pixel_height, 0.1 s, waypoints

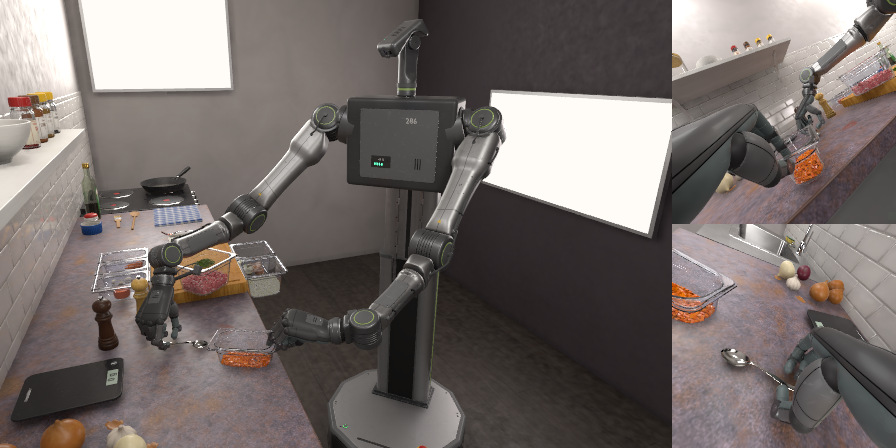R -460 719 1101, 14 99 2, -16 4 -99, 11, tips 20 36 128, 21 76 130, 8 52 87, -12 46 76, -26 48 69. L -158 659 1008, -70 71 11, 71 71 -4, 0, tips 19 -45 147, 20 -65 149, 7 -53 74, -12 -51 67, -26 -50 60. Camera 722, 0 32 95, 100 0 0

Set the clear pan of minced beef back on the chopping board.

R169335028500500500499t500500500i500500500m500500500r500501502l500500501 L273343064500500500500t500491497i502511496m500501501r500501500l501501500
